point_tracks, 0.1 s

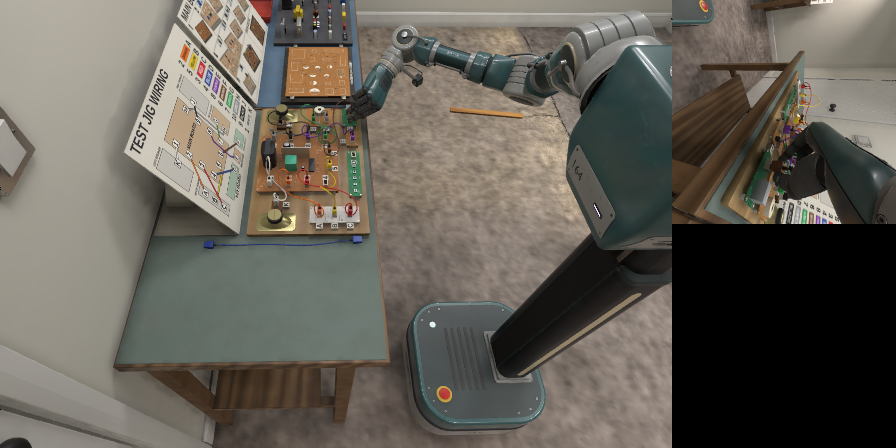R 42 -299 1086, -77 39 51, 2 81 -59, 3, tips 13 34 124, 16 59 125, 7 45 63, -10 43 56, -22 42 51. Base. Camera 1550, 1 -57 -82
0: (387.7, 87.8, 1.025)
1: (350.5, 109.8, 1.093)
2: (350.8, 115.3, 1.079)
3: (0.013, 0.034, 0.124)
4: (0.016, 0.059, 0.125)
5: (0.007, 0.045, 0.063)
6: (-0.010, 0.043, 0.056)
7: (-0.022, 0.042, 0.051)
base: (0.000, 0.000, 0.000)

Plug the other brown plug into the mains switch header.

0: (387.5, 88.1, 1.025)
1: (350.4, 110.5, 1.092)
2: (350.7, 115.2, 1.080)
3: (0.017, 0.048, 0.120)
4: (0.018, 0.044, 0.120)
7: (-0.022, 0.042, 0.050)
